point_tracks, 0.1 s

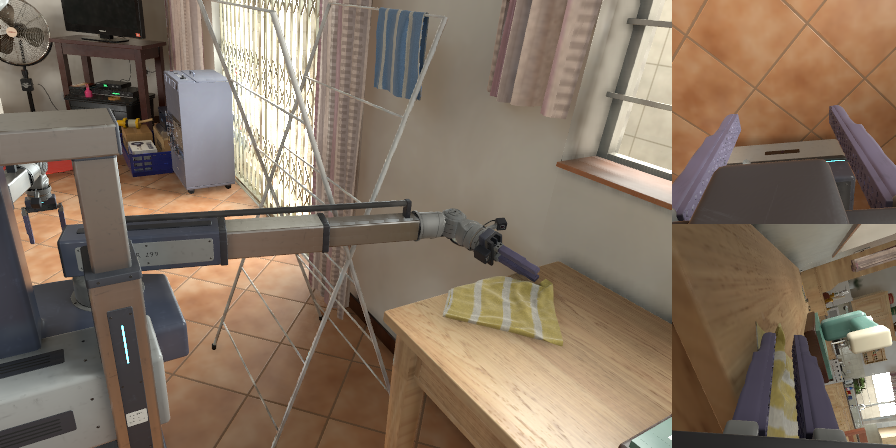R 440 109 1108, 60 46 -65, -21 -69 -69, 15. L -910 42 1572, -5 90 43, 88 -16 45, 80. Camera 1343, 5 -90 -43
0: (488.5, 245.3, 1.186)
1: (531.3, 276.5, 1.121)
2: (532.2, 266.8, 1.096)
10: (40.0, 201.5, 1.520)
11: (65.5, 233.6, 1.594)
12: (29.5, 239.1, 1.549)

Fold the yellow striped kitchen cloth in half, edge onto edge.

0: (488.9, 244.8, 1.185)
1: (532.1, 273.6, 1.113)
2: (532.3, 268.2, 1.099)
10: (40.0, 201.5, 1.520)
11: (65.5, 233.6, 1.594)
12: (29.6, 239.1, 1.549)
